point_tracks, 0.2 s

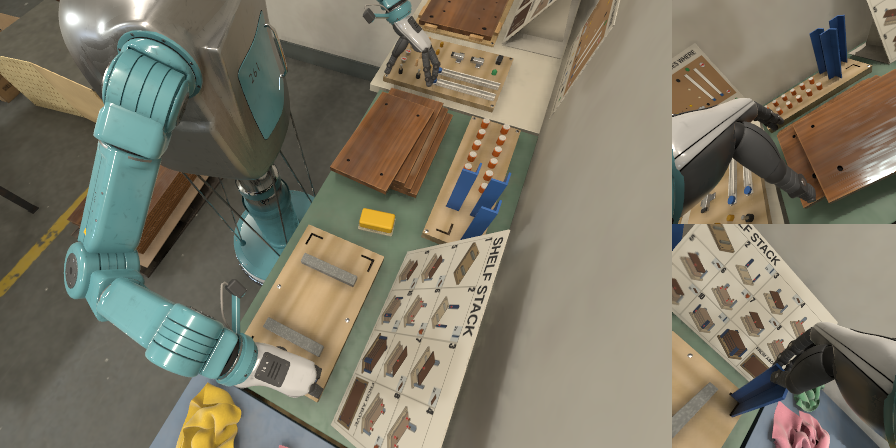R -52 246 558, 14 47 87, 92 27 -29, 0, tips 16 39 124, 22 54 125, 3 52 125. L 194 -397 912, -4 64 77, -89 -37 25, 96, tips 15 12 123, 21 -106 124, 4 -106 125. Base. Camera 808, -6 -45 -89
0: (282.9, 365.7, 0.453)
1: (297.5, 371.1, 0.560)
2: (308.4, 375.9, 0.555)
3: (0.016, 0.039, 0.124)
4: (0.022, 0.054, 0.125)
5: (0.003, 0.052, 0.125)
10: (418.0, 26.1, 0.819)
11: (387.5, 69.1, 0.927)
12: (428.6, 80.3, 0.897)
13: (0.015, 0.012, 0.123)
14: (0.021, -0.106, 0.124)
15: (0.004, -0.106, 0.125)
base: (0.000, 0.000, 0.000)

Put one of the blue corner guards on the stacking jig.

0: (284.0, 366.9, 0.452)
1: (298.2, 371.4, 0.560)
2: (309.2, 376.2, 0.554)
3: (0.018, 0.064, 0.112)
4: (0.020, 0.038, 0.118)
5: (0.004, 0.042, 0.120)
13: (0.015, 0.013, 0.123)
14: (0.021, -0.105, 0.124)
